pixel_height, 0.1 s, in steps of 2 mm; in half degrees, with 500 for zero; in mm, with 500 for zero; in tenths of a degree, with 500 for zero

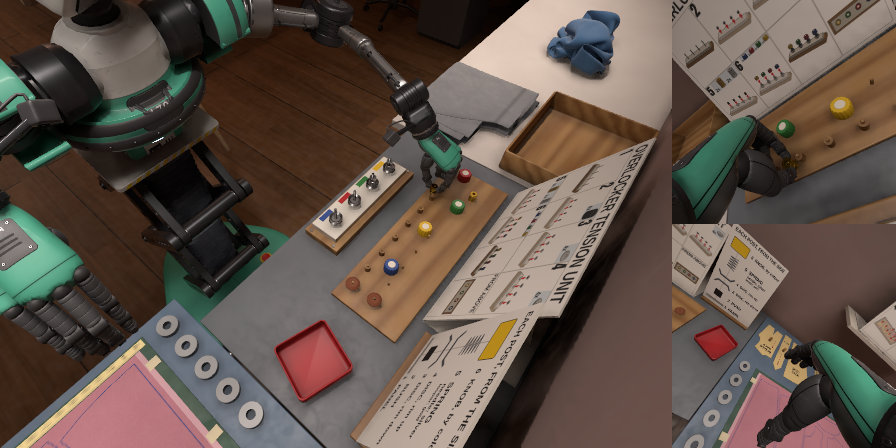R -288 403 188, 0 100 0, 76 0 -65, 96, tips 15 -12 123, 21 106 124, 4 106 125, -13 107 122, -28 104 102. L 217 687 598, 0 100 -1, -81 1 58, 3, tips 15 -34 124, 16 -59 125, 7 -44 67, -10 -40 59, -21 -40 53. Base. Camera 1525, -2 81 58, 100 3 0

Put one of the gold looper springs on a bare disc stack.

R096297561t500500500 L431178433500500500497t500491498i501509497m500500498r500499498l500499499 B500500500
